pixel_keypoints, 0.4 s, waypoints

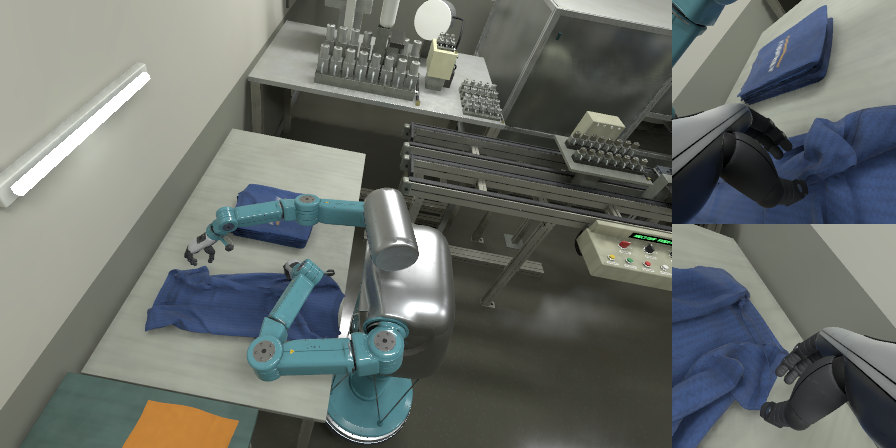R -493 137 1368, -12 68 73, -96 9 -25, 36, tips 15 21 124, 21 72 125, 4 73 125. L -149 207 1338, -13 67 73, 52 67 -53, 40, tips 15 -20 124, 21 -74 126, 4 -74 125. Base. Camera 1219, 13 -67 -73

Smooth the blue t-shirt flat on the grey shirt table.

R362527507375556507357560506t500500500i500500500m500500500 L460553504466590508450576499t500500500i500500500m500500500 B500500500
